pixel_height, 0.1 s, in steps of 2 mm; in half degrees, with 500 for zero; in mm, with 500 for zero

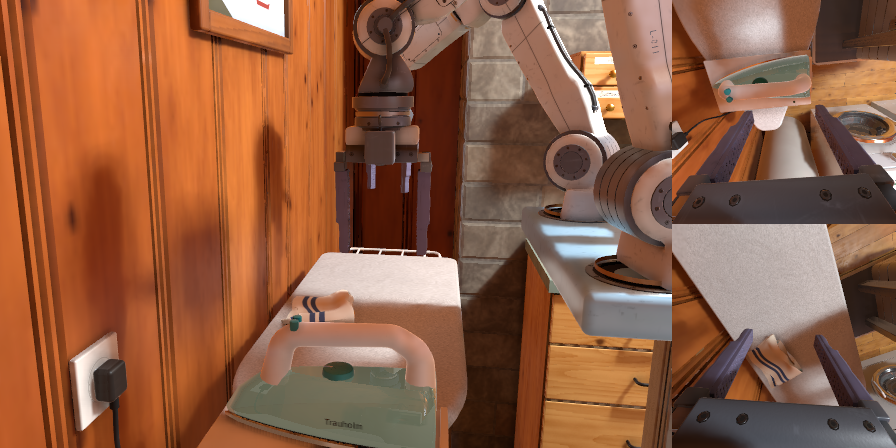R 116 197 1305, 0 100 0, 77 0 -64, 80. L 56 172 682, 2 100 -1, 98 -2 -18, 80. Camera 1319, 0 21 98, 100 0 0

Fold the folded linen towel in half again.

done
